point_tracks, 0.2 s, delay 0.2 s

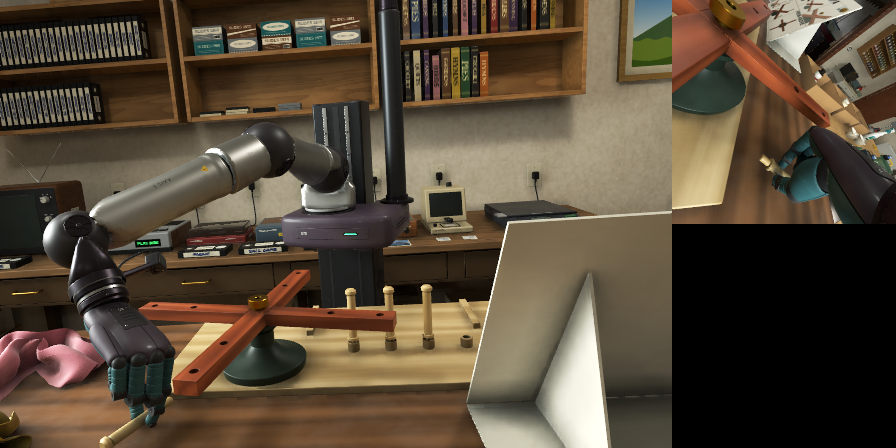R -234 231 571, -2 100 4, 87 4 -50, 1, tips 15 35 125, 16 59 126, 6 44 72, -10 40 64, -22 39 57. Base. Camera 348, -7 -98 -19
0: (144.0, 314.3, 0.566)
1: (138.1, 409.4, 0.576)
2: (149.7, 413.5, 0.565)
3: (0.015, 0.035, 0.125)
4: (0.016, 0.059, 0.126)
5: (0.006, 0.044, 0.072)
6: (-0.010, 0.040, 0.064)
7: (-0.022, 0.039, 0.057)
base: (0.000, 0.000, 0.000)

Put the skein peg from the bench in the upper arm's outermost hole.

0: (141.5, 299.4, 0.562)
1: (136.0, 395.5, 0.572)
2: (146.8, 399.2, 0.562)
3: (0.015, 0.041, 0.123)
4: (0.016, 0.052, 0.124)
5: (0.006, 0.044, 0.069)
6: (-0.010, 0.041, 0.061)
7: (-0.021, 0.040, 0.055)
